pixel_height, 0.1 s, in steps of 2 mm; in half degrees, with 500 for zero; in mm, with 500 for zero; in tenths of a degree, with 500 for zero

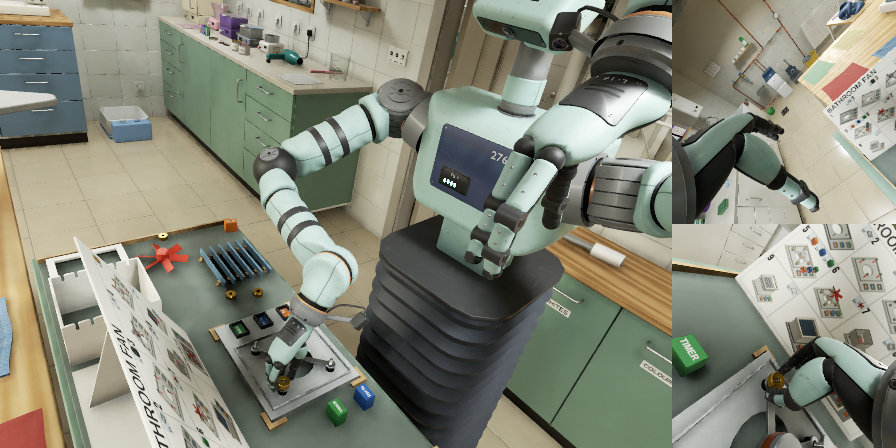R -5 609 501, 0 100 1, -67 0 -74, 12, tips 13 22 104, 13 56 105, 6 38 53. L 152 144 262, 0 100 0, 76 0 65, 81, tips 13 10 103, 18 -89 104, 3 -90 105. Base. Camera 1512, 7 51 86, 99 -14 0

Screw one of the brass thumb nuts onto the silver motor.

R282379451499446499503t500498500i500501500m500500501 L520233684 B500500500
